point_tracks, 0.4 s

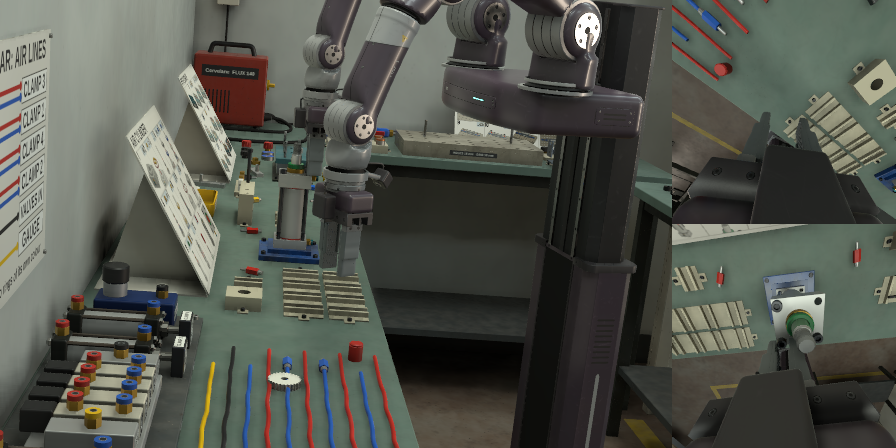R -43 -109 2052, -9 97 22, -13 -23 96, 16. L 2 63 1653, -9 97 23, -57 -24 78, 39. Base. Camera 543, 9 -97 -22
0: (318.1, 105.7, 2.025)
1: (313.7, 168.8, 2.035)
2: (311.7, 165.4, 2.070)
10: (343.2, 188.4, 1.625)
11: (325.6, 258.3, 1.676)
12: (347.1, 268.3, 1.630)
base: (0.000, 0.000, 0.000)

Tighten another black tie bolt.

0: (316.6, 106.2, 2.017)
1: (307.9, 168.2, 2.037)
2: (314.8, 167.4, 2.052)
10: (343.3, 188.5, 1.625)
11: (325.7, 258.4, 1.675)
12: (347.2, 268.5, 1.629)
